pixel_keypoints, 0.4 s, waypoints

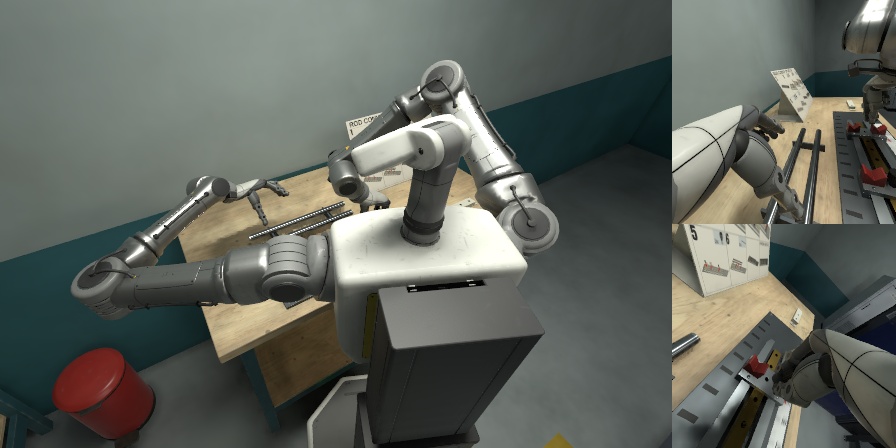R 122 -5 1076, 6 79 61, 86 -35 37, 0, tips 17 42 134, 26 56 136, 7 55 135, -11 46 61. L -197 -55 1073, 58 62 53, -39 78 -48, 104, tips 9 10 133, 25 -112 135, 6 -113 135, -11 -113 131. Base. Camera 815, -1 -75 -66

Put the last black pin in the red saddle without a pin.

R545455517541501522545497522t497507498i498496498m500498499r500500500 L412436500t500500500 B500500500
